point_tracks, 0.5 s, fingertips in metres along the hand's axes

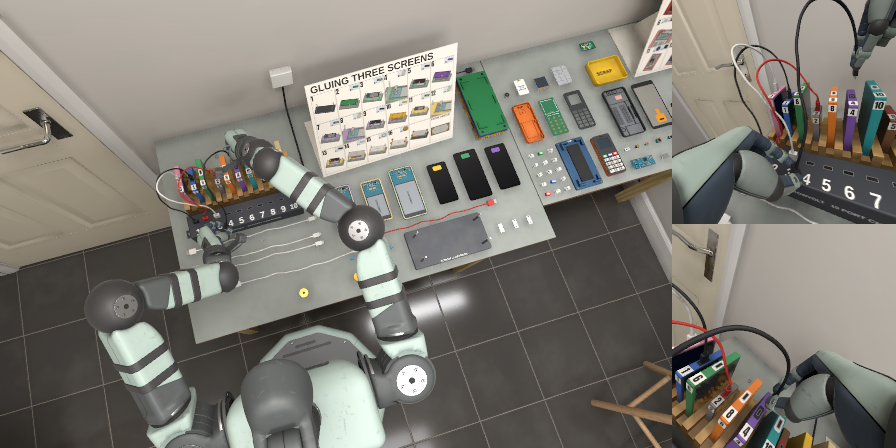R -264 -172 1121, -31 34 89, -36 -91 22, 1, tips 13 29 105, 13 47 106, 6 38 53, -8 36 47. L -293 9 1166, 28 -31 91, 88 46 -11, 4, tips 13 -27 105, 14 -51 106, 6 -38 52, -9 -37 46. Base. Camera 1253, 2 -26 -96
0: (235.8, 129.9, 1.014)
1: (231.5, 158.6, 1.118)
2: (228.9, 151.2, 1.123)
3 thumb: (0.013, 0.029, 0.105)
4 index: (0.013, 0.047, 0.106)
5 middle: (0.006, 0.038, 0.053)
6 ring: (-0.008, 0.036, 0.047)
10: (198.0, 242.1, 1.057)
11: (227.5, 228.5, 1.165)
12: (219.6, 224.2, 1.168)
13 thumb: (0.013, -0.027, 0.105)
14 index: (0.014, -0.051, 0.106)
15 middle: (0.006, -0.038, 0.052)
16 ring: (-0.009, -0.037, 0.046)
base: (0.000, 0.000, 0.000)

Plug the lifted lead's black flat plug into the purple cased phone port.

0: (236.3, 132.2, 1.006)
1: (231.8, 160.2, 1.110)
2: (229.3, 153.2, 1.115)
3 thumb: (0.014, 0.040, 0.101)
4 index: (0.015, 0.038, 0.103)
10: (198.4, 244.9, 1.051)
11: (227.2, 230.2, 1.159)
12: (220.7, 226.7, 1.161)
13 thumb: (0.013, -0.038, 0.102)
14 index: (0.015, -0.041, 0.102)
15 middle: (0.006, -0.038, 0.053)
